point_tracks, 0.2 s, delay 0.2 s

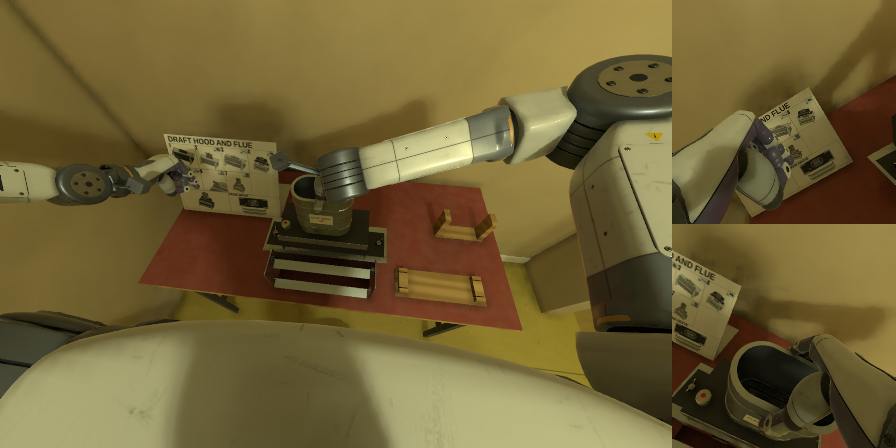R -38 -74 557, -24 47 85, 12 -85 51, 79, tips 16 -1 125, 21 93 125, 4 93 126, -12 93 121, -28 103 103. L -374 -101 591, 22 32 92, -16 94 -29, 0, tips 21 -44 80, 17 -48 125, 6 -44 74, -10 -40 66, -22 -39 59. Base. Camera 779, 0 -54 -84
0: (330.8, 158.6, 0.455)
1: (316.7, 209.4, 0.532)
2: (322.8, 178.2, 0.582)
3: (0.016, -0.001, 0.125)
4: (0.021, 0.093, 0.125)
5: (0.004, 0.093, 0.126)
6: (-0.012, 0.093, 0.121)
7: (-0.028, 0.103, 0.103)
10: (148.5, 158.1, 0.480)
11: (192.0, 188.2, 0.588)
12: (194.6, 181.4, 0.594)
13: (0.021, -0.044, 0.080)
14: (0.017, -0.048, 0.125)
15: (0.006, -0.044, 0.074)
16: (-0.010, -0.040, 0.066)
17: (-0.022, -0.039, 0.059)
base: (0.000, 0.000, 0.000)

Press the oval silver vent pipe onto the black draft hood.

0: (330.7, 157.4, 0.454)
1: (317.2, 206.3, 0.534)
2: (322.5, 179.9, 0.577)
3: (0.017, 0.041, 0.123)
4: (0.021, 0.068, 0.124)
5: (0.004, 0.081, 0.125)
6: (-0.012, 0.086, 0.122)
7: (-0.028, 0.101, 0.104)
10: (148.9, 157.6, 0.482)
11: (192.2, 187.9, 0.589)
12: (194.8, 181.1, 0.595)
14: (0.017, -0.049, 0.125)
17: (-0.022, -0.038, 0.059)
